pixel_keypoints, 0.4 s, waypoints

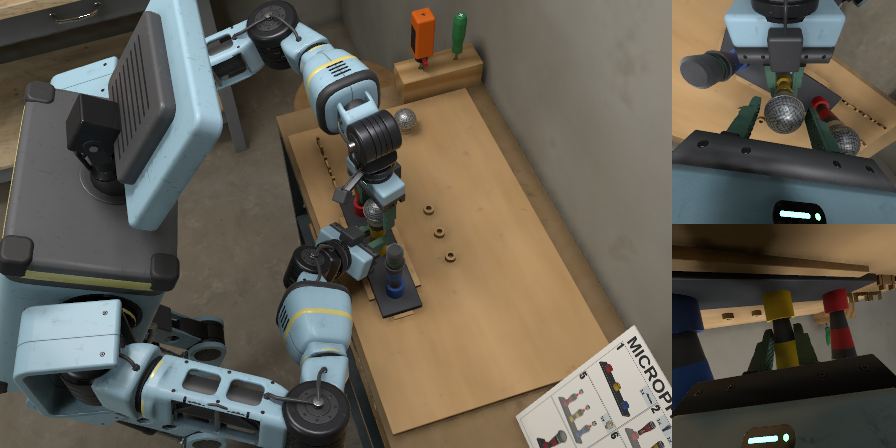R 81 21 1446, 63 -30 71, -73 -53 43, 27. L 76 -25 1378, 7 56 83, -56 -66 49, 62. Base. Camera 1291, -6 -56 -83

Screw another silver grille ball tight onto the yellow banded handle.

R502545500548522501533507499 L538418500518477489562479512
